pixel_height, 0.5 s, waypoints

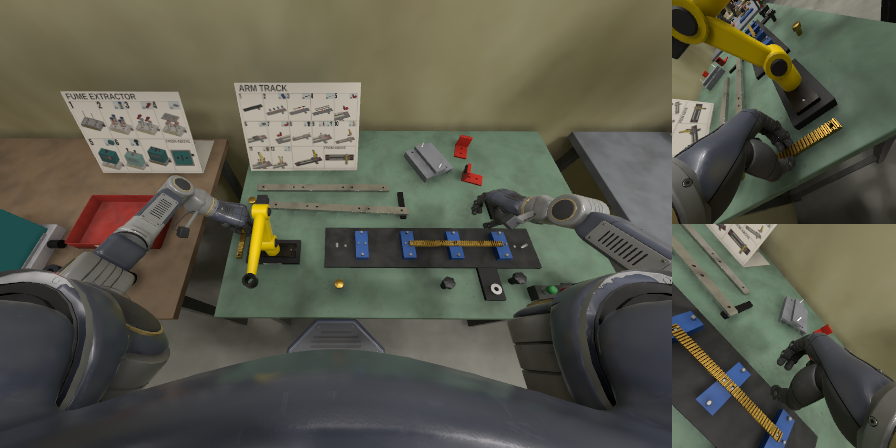R 429 612 345, 0 100 0, -26 0 97, 31, tips 15 24 124, 23 70 125, 6 70 125, -10 40 66, -21 39 60. L -313 731 357, 0 100 0, -100 0 1, 11, tips 15 -32 124, 24 -58 125, 6 -58 125, -10 -40 62, -21 -40 56. Base. Head 0 62. Camera 746, 0 88 47, 100 0 0

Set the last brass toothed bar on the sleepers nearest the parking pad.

R481217134500500500501t500500500m500500500l500500500 L240227043500500500489t501486496i499506498m500506497r500500496l500500498 B500500500 E500500
